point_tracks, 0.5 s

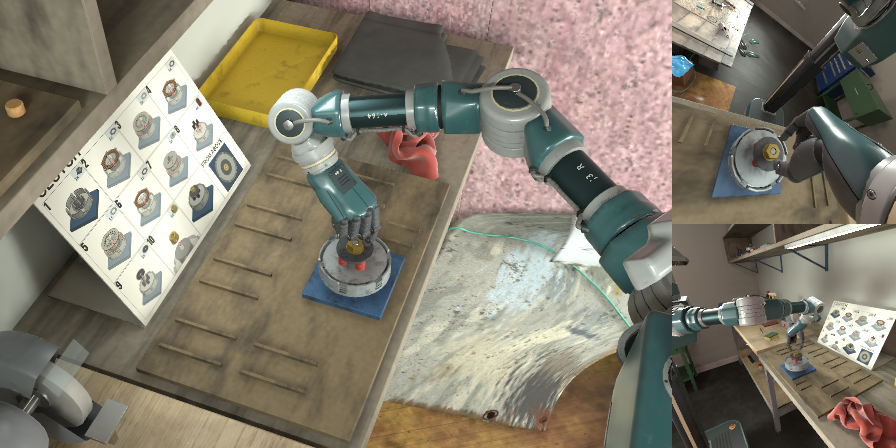R 30 13 1284, 1 69 73, 75 47 -46, 18, tips 10 24 124, 16 71 126, 7 43 70, -9 40 61, -21 40 56. Base. Camera 1084, 0 -68 -73
0: (353.7, 177.4, 1.197)
1: (344.4, 225.7, 1.293)
2: (362.2, 236.9, 1.275)
3: (0.010, 0.024, 0.124)
4: (0.016, 0.071, 0.126)
5: (0.007, 0.043, 0.070)
6: (-0.009, 0.040, 0.061)
7: (-0.021, 0.040, 0.056)
base: (0.000, 0.000, 0.000)

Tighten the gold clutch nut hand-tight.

0: (369.7, 151.1, 1.135)
1: (349.5, 201.7, 1.234)
2: (387.1, 217.2, 1.210)
3: (0.014, 0.005, 0.124)
4: (0.015, 0.089, 0.125)
5: (0.006, 0.043, 0.074)
6: (-0.010, 0.040, 0.065)
7: (-0.021, 0.039, 0.059)
